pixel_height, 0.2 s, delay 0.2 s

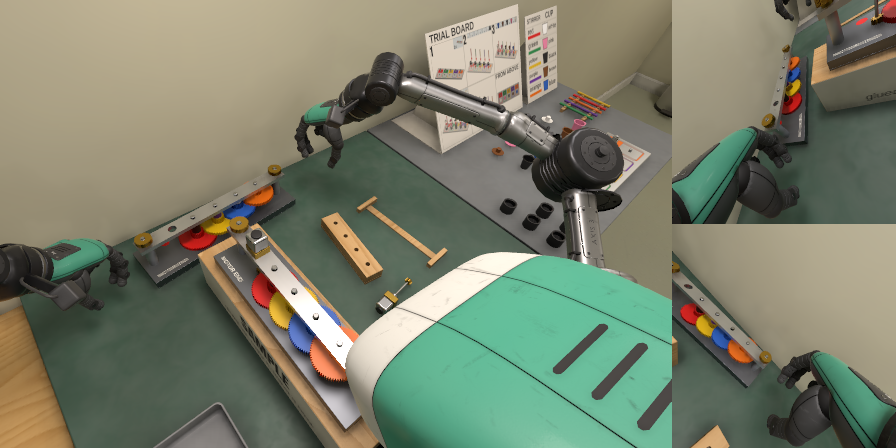R 5 476 596, 0 100 0, -81 0 58, 44, tips 15 17 124, 24 76 125, 6 77 125, -10 40 66, -21 39 59. L -329 559 320, 0 100 0, -26 0 -96, 32, tips 15 -23 124, 23 -70 125, 6 -70 126, -10 -41 66, -22 -40 59. Base. Camera 621, 6 75 66, 100 -8 0

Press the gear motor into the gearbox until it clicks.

R330158147501466500501t500500500i500500500m500500500r500500500l500500500 L107291058500500500501t500500500i501499500m500500500r500500499l500500500
